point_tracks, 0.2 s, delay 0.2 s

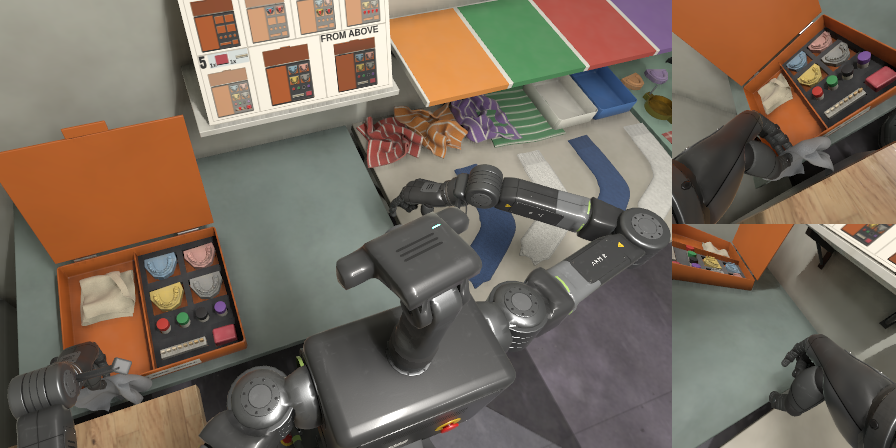R 166 -13 1145, -23 55 80, -85 -51 11, 28, tips 15 17 124, 15 76 126, 6 43 74, -10 40 66, -22 40 59. L -446 298 907, 0 67 74, 34 70 -63, 1, tips 14 -40 123, 21 -56 125, 5 -56 125, -13 -51 122, -28 -53 109. Base. Camera 1901, 7 -51 -86
0: (422.7, 187.0, 1.049)
1: (412.7, 222.7, 1.143)
2: (395.4, 212.6, 1.148)
3: (0.015, 0.017, 0.124)
4: (0.015, 0.076, 0.126)
5: (0.006, 0.043, 0.074)
6: (-0.010, 0.040, 0.066)
7: (-0.022, 0.040, 0.059)
10: (75.3, 349.7, 0.817)
11: (101.3, 384.3, 0.900)
12: (101.0, 374.5, 0.913)
13: (0.014, -0.040, 0.123)
14: (0.021, -0.056, 0.125)
15: (0.005, -0.056, 0.125)
16: (-0.013, -0.051, 0.122)
17: (-0.028, -0.053, 0.109)
base: (0.000, 0.000, 0.000)

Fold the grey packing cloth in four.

0: (423.0, 187.2, 1.049)
1: (412.9, 222.9, 1.142)
2: (395.6, 212.8, 1.147)
4: (0.015, 0.076, 0.125)
5: (0.006, 0.044, 0.074)
7: (-0.021, 0.040, 0.059)
10: (75.1, 333.8, 0.843)
11: (100.1, 371.0, 0.922)
12: (99.9, 362.1, 0.935)
13: (0.017, -0.055, 0.117)
14: (0.021, -0.047, 0.122)
15: (0.005, -0.051, 0.123)
17: (-0.027, -0.054, 0.109)
